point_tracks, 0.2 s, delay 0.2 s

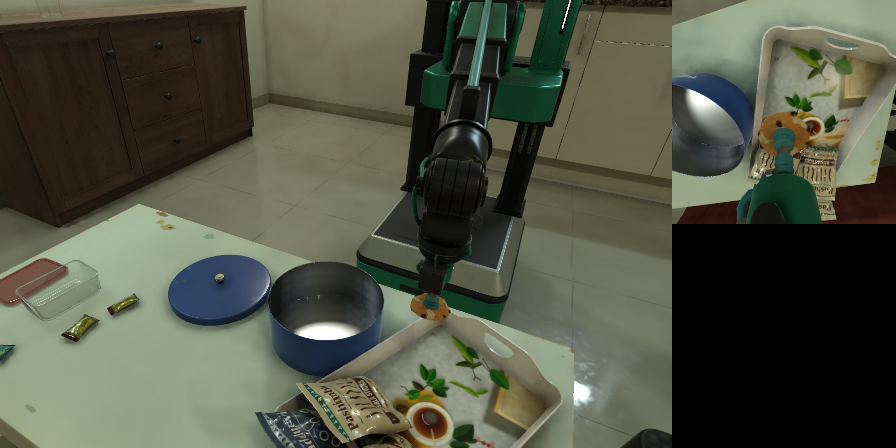R 141 119 604, -2 85 52, 89 26 -38, 0. Camera 548, 2 -85 -52
0: (443.0, 236.0, 0.541)
1: (423.4, 301.3, 0.608)
2: (436.5, 305.7, 0.600)

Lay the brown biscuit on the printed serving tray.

0: (465.6, 267.3, 0.544)
1: (443.8, 328.9, 0.610)
2: (457.1, 333.7, 0.603)
